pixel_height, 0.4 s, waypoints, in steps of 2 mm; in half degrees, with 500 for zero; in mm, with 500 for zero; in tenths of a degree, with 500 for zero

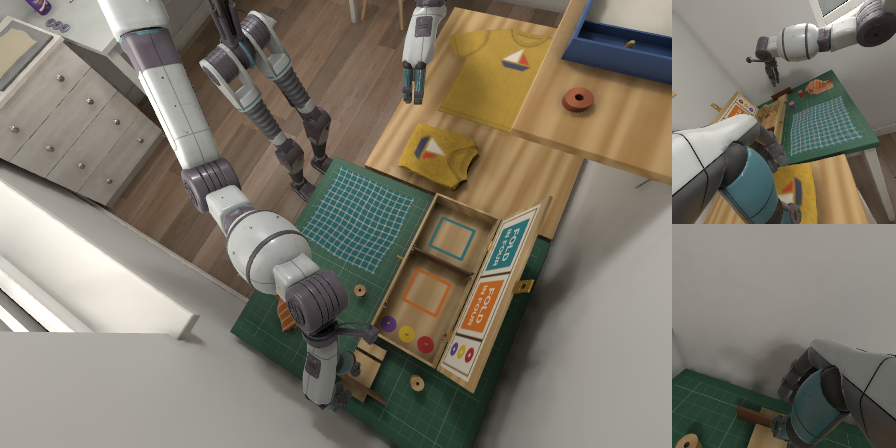R -100 733 -90, 30 94 -17, -51 1 -86, 25, tips 21 35 153, 29 81 154, 6 80 154. L 85 663 600, -1 100 -9, 16 9 98, 56, tips 21 -20 153, 30 -96 155, 6 -96 154. Base. Camera 1666, -16 93 33, 99 17 0

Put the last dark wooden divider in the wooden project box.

R355383423500500500501t501500500i500500500m500500500 L412085502500500500501t500500500i500500500m500500500 B500500500
